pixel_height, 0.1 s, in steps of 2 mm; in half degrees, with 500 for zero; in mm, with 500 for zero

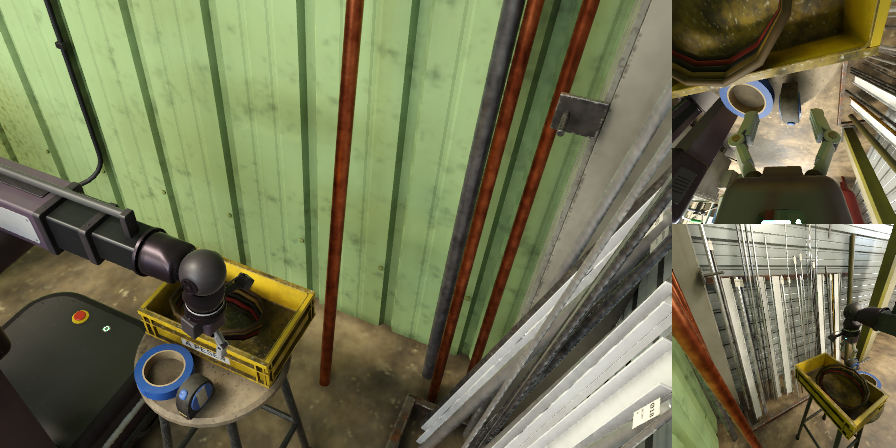R -223 857 594, -10 99 0, 80 9 -59, 56. Camera 1611, 1 68 73, 100 -1 0

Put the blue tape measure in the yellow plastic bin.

R193358376500492492500
